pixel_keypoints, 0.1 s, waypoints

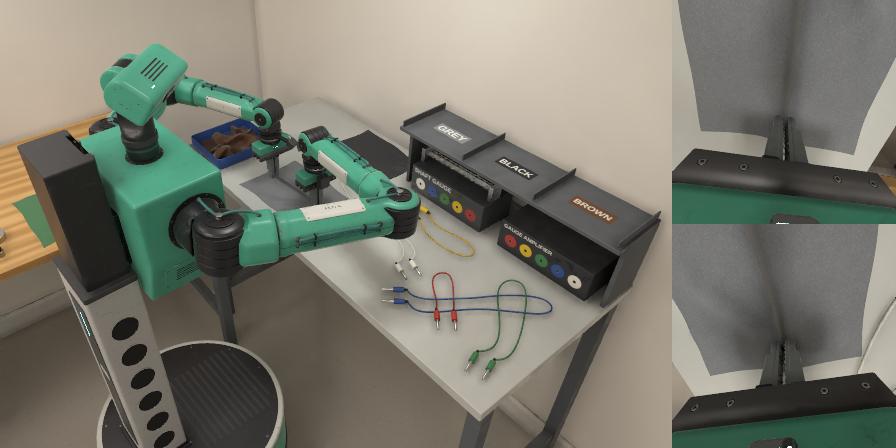R -58 -62 1700, -1 77 64, 78 -39 48, 5. L -195 -159 1817, 1 77 64, -77 41 -49, 3. Base. Camera 1891, 0 -77 -64

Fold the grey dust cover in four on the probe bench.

R479417501477469502482466500 L434374501435425502439423500 B500500500
